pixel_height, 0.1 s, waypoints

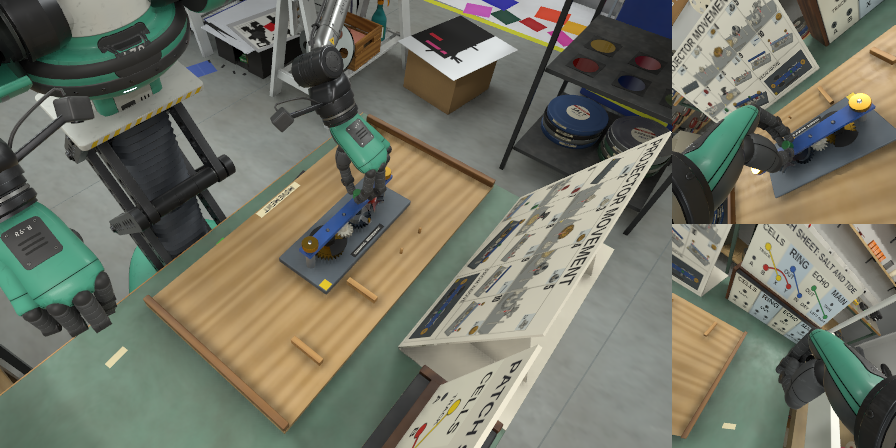R -244 461 243, 0 100 0, 71 0 -70, 0, tips 21 44 80, 17 48 124, 6 44 75, -10 40 66, -22 38 59. L 43 618 552, -2 100 2, -77 -3 63, 7, tips 15 -36 124, 24 -57 125, 6 -58 125, -10 -43 56, -22 -42 51. Base. Camera 724, 1 79 61, 100 -1 0

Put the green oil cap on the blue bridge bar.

R104306263499498500500t500500500i500500500m500500500r500500500l500500501 L356191102500500500493t501489497i499505498m499504498r500500500l500500500 B500500501
